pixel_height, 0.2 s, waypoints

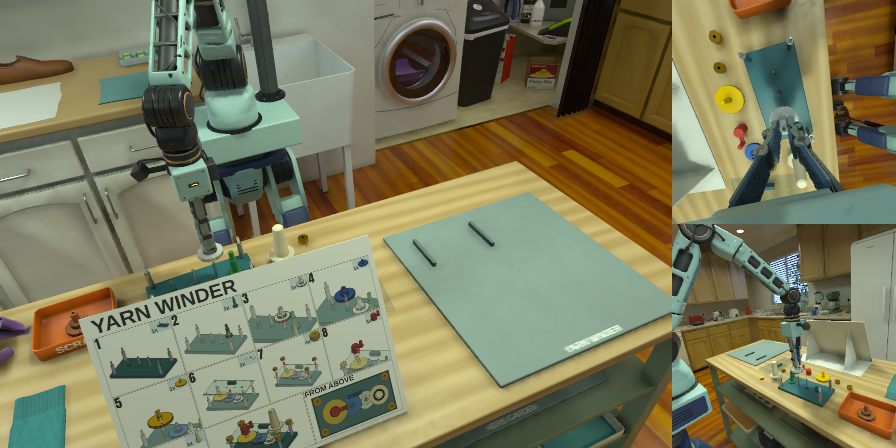R -297 605 761, 0 100 0, -44 0 90, 12. Base. Camera 740, -4 61 79, 100 6 0

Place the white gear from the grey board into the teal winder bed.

R206239128500500500496 B500500500
